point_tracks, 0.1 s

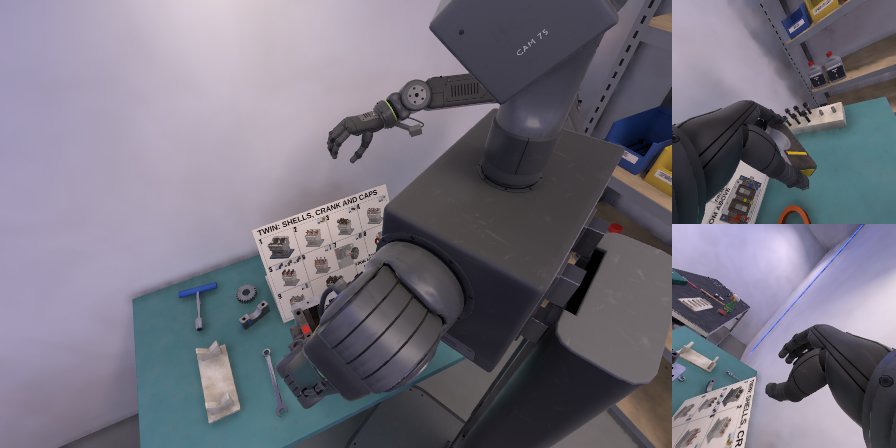R 20 -158 843, -43 75 50, -84 -14 -52, 39, tips 13 14 104, 18 65 105, 3 65 105, -10 66 102, -23 68 92. L 267 161 961, 29 59 75, -52 76 -39, 81, tips 11 5 105, 18 -88 105, 4 -97 103, -10 -95 99, -23 -84 88. Base. Camera 976, -4 -70 -72
0: (368.2, 108.3, 0.783)
1: (353.6, 158.0, 0.858)
2: (332.8, 152.0, 0.828)
3: (0.013, 0.014, 0.104)
4: (0.018, 0.065, 0.105)
5: (0.003, 0.065, 0.105)
6: (-0.010, 0.066, 0.102)
7: (-0.023, 0.068, 0.092)
10: (431.7, 260.6, 0.871)
11: (427.9, 299.7, 0.942)
12: (443.3, 268.3, 0.981)
13: (0.011, 0.005, 0.105)
14: (0.018, -0.088, 0.105)
15: (0.004, -0.097, 0.103)
16: (-0.010, -0.095, 0.099)
17: (-0.023, -0.084, 0.088)
base: (0.000, 0.000, 0.000)

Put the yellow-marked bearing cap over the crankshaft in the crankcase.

0: (367.5, 108.5, 0.779)
1: (352.7, 158.5, 0.854)
2: (331.7, 152.5, 0.822)
5: (0.003, 0.066, 0.105)
7: (-0.023, 0.067, 0.092)
10: (421.0, 249.6, 0.869)
11: (427.6, 287.3, 0.937)
12: (437.8, 257.6, 0.972)
13: (0.008, -0.026, 0.106)
14: (0.018, -0.091, 0.103)
15: (0.005, -0.074, 0.105)
16: (-0.009, -0.079, 0.104)
17: (-0.024, -0.086, 0.087)
